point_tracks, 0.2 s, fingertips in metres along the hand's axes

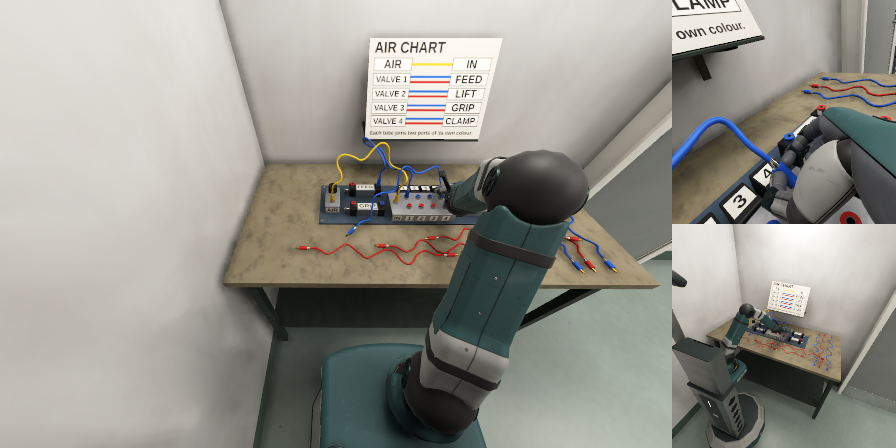R 393 -134 847, -28 -14 95, 93 -27 24, 2, tips 20 34 106, 19 57 107, 7 45 62. Base. Head 0 49. Camera 1473, 0 -66 -75
0: (465.3, 187.2, 0.733)
1: (436.5, 188.3, 0.844)
2: (441.3, 186.9, 0.849)
3 thumb: (0.020, 0.034, 0.106)
4 index: (0.019, 0.057, 0.107)
5 middle: (0.007, 0.045, 0.062)
base: (0.000, 0.000, 0.000)
head: (-0.007, 0.849)

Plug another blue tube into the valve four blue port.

0: (464.5, 188.4, 0.737)
1: (436.3, 189.3, 0.848)
2: (440.6, 188.0, 0.853)
3 thumb: (0.021, 0.043, 0.103)
4 index: (0.021, 0.048, 0.102)
head: (-0.008, 0.849)
